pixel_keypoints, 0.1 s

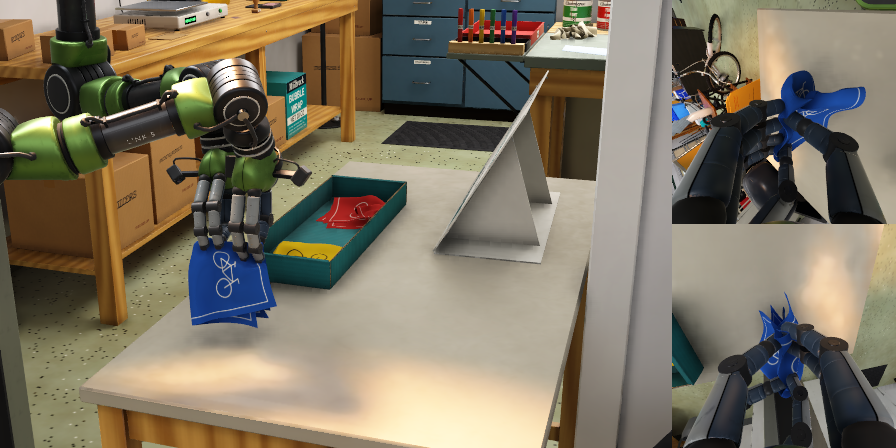R -119 36 1354, -4 98 18, -33 15 -93, 0, tips 0 -6 147, 12 5 148, -12 8 148. L -179 26 1377, -5 92 -39, 25 39 88, 0, tips 0 8 143, 12 -8 145, -12 -8 145. Base. Camera 621, -1 -94 -34

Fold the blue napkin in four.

R421434505421554505416559505t500512494i500490495m500491496 L387436505t500495498i500504499m500505498 B500500500
